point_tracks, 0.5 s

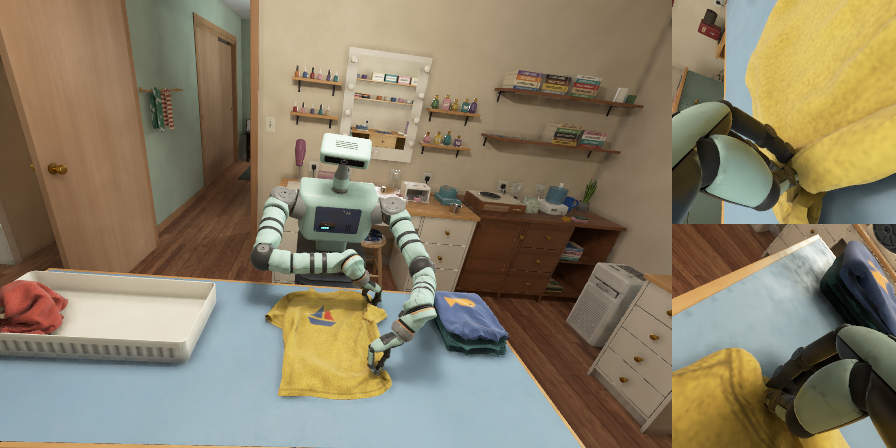R 123 290 1107, -11 90 41, 99 7 12, 0, tips 14 39 100, 19 48 105, 6 46 103. L 115 401 835, -9 98 16, 96 4 29, 0, tips 12 -42 100, 18 -47 105, 2 -43 103. Base. Camera 1514, 11 -91 -41
0: (374.0, 274.9, 1.057)
1: (365.8, 302.1, 1.106)
2: (371.2, 302.3, 1.108)
3: (0.014, 0.039, 0.100)
4: (0.019, 0.048, 0.105)
5: (0.006, 0.046, 0.103)
10: (381.7, 327.9, 0.815)
11: (379.9, 367.7, 0.838)
12: (373.3, 368.4, 0.832)
13: (0.012, -0.042, 0.100)
14: (0.018, -0.047, 0.105)
15: (0.002, -0.043, 0.103)
base: (0.000, 0.000, 0.000)

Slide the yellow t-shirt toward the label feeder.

0: (374.0, 262.4, 1.036)
1: (366.7, 290.8, 1.085)
2: (372.1, 290.9, 1.087)
3: (0.018, 0.068, 0.082)
4: (0.016, 0.023, 0.091)
5: (0.004, 0.035, 0.098)
10: (384.9, 313.5, 0.802)
11: (383.8, 355.9, 0.818)
12: (377.0, 356.4, 0.812)
13: (0.018, -0.069, 0.082)
14: (0.016, -0.020, 0.090)
15: (0.005, -0.033, 0.098)
